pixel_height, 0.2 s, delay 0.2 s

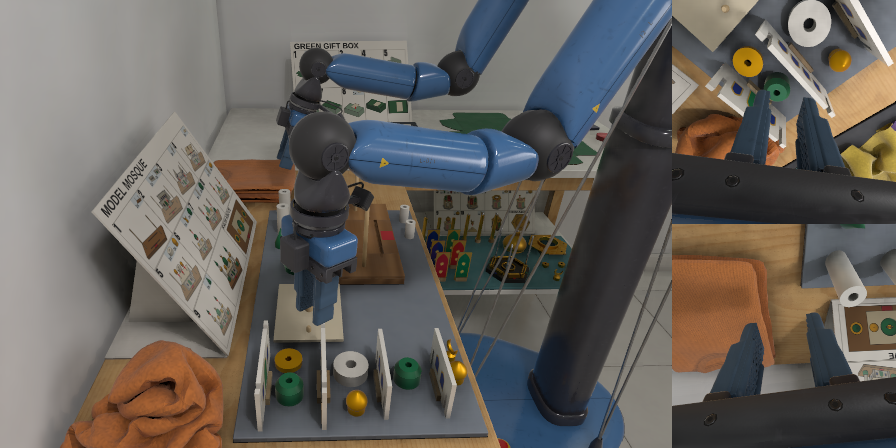R -110 446 1057, -33 94 -7, 21 0 -98, 40. L -20 421 501, -4 100 -4, 64 0 -77, 26. Base. Camera 574, 1 51 86, 100 -2 0

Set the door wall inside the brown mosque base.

R284158128500500500500 L296317137498467502500 B500500500
